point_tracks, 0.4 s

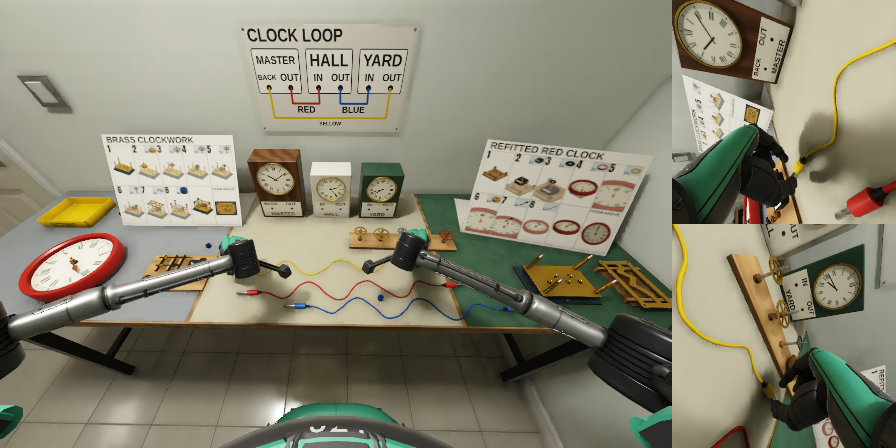R 236 98 650, 56 56 60, -5 -71 71, 10, tips 15 28 124, 16 63 125, 6 44 74, -10 40 66, -21 39 59. L -293 117 633, -60 60 54, 6 70 -71, 12, tips 15 -28 124, 15 -66 126, 6 -44 74, -10 -40 66, -22 -39 60. Base. Head 0 42. Camera 1389, 0 -71 -71
0: (400.4, 234.7, 0.578)
1: (418.0, 261.0, 0.640)
2: (414.8, 252.6, 0.661)
3: (0.015, 0.028, 0.124)
4: (0.016, 0.063, 0.125)
5: (0.006, 0.044, 0.074)
6: (-0.010, 0.040, 0.066)
7: (-0.021, 0.039, 0.059)
10: (247.6, 241.0, 0.568)
11: (229.7, 269.3, 0.621)
12: (232.7, 259.8, 0.644)
13: (0.015, -0.028, 0.124)
14: (0.015, -0.066, 0.126)
15: (0.006, -0.044, 0.074)
16: (-0.010, -0.040, 0.066)
17: (-0.022, -0.039, 0.060)
base: (0.000, 0.000, 0.000)
head: (0.000, 0.737)

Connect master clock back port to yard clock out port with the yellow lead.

0: (398.3, 240.2, 0.593)
1: (415.6, 265.0, 0.656)
2: (412.7, 257.2, 0.676)
3: (0.015, 0.032, 0.123)
4: (0.016, 0.061, 0.124)
5: (0.006, 0.043, 0.073)
6: (-0.010, 0.040, 0.065)
10: (250.3, 246.5, 0.584)
11: (232.5, 273.6, 0.637)
12: (235.4, 264.2, 0.660)
14: (0.015, -0.066, 0.125)
17: (-0.021, -0.039, 0.060)
